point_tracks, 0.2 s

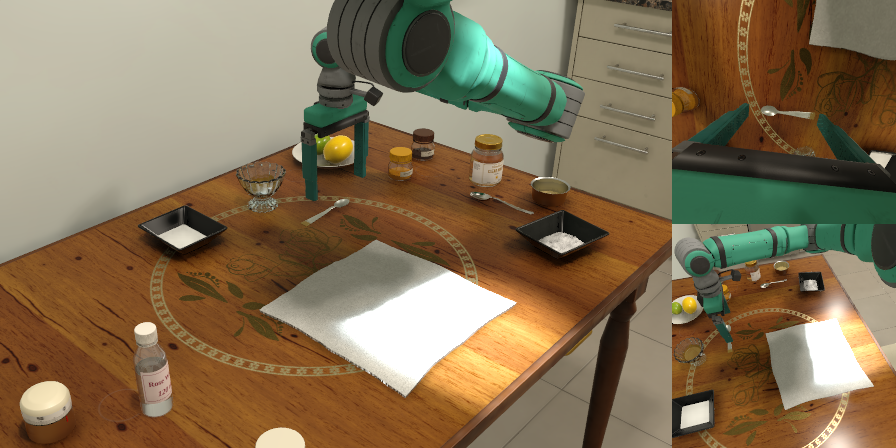R 1 -84 1510, 1 87 49, -69 36 -63, 128. Camera 738, 0 -87 -49
0: (335.1, 123.9, 1.451)
1: (360.4, 168.7, 1.557)
2: (309.0, 193.2, 1.463)

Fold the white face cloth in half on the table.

0: (334.9, 103.4, 1.417)
1: (361.0, 151.8, 1.520)
2: (309.8, 174.5, 1.428)
